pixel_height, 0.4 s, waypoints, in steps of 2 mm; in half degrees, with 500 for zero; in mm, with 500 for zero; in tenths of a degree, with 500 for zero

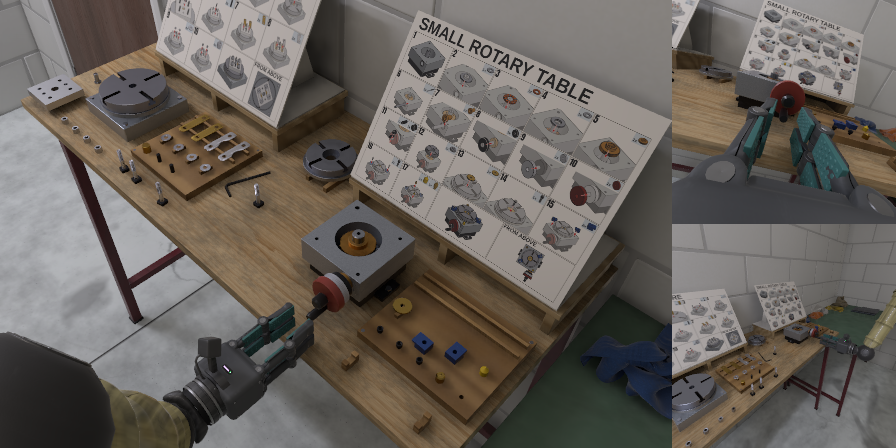R -61 747 517, 70 0 71, 71 0 -70, 30. Base. Camera 1650, 0 71 70, 100 0 0

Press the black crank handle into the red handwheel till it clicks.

R293325455500500500470 B500500500
